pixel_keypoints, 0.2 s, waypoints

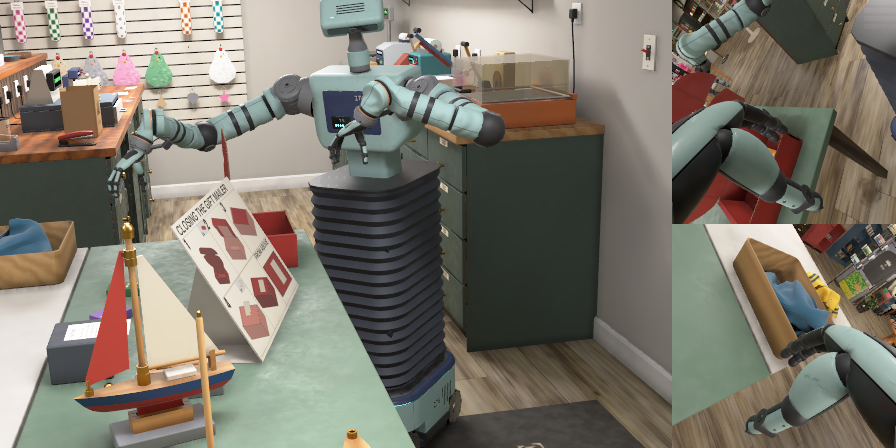R -568 -91 2382, 5 96 27, -80 20 -57, 69, tips 12 -1 105, 18 80 106, 3 80 105. L 38 -171 2289, 4 96 26, 90 7 -42, 70, tips 13 2 105, 18 -80 106, 4 -80 105. Base. Camera 664, -4 -96 -26

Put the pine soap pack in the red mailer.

R290386499310445500278454498t500500500i500500500m500500500 L512335500531404499497402500t500500500i500500500m500500500 B501486516
